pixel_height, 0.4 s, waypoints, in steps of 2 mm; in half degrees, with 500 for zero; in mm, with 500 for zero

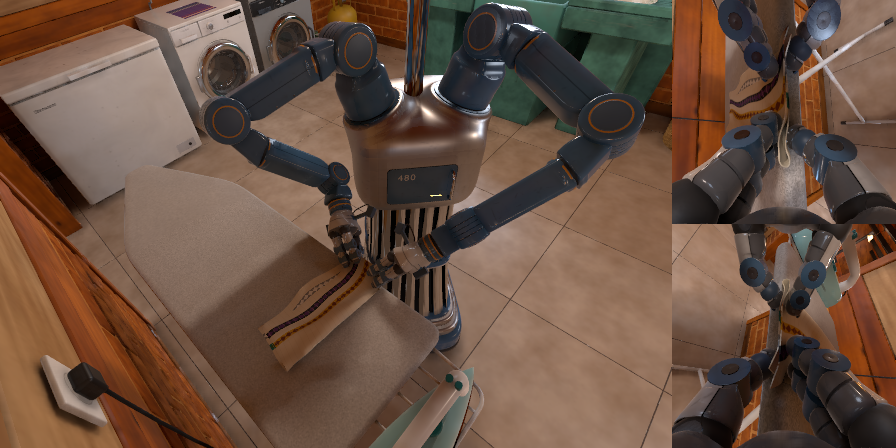R -29 695 538, 19 39 -90, -43 -79 -43, 4, tips 0 -14 116, 15 11 121, -14 14 122. L 37 695 476, -84 53 -13, 43 79 44, 2, tips 0 12 116, 15 -11 121, -15 -14 121. Camera 1586, -7 73 68, 100 10 0

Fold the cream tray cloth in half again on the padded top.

R352256444501500500496t500509500i500495498m499497497 L380275445500500500498t500494499i500506498m499504499
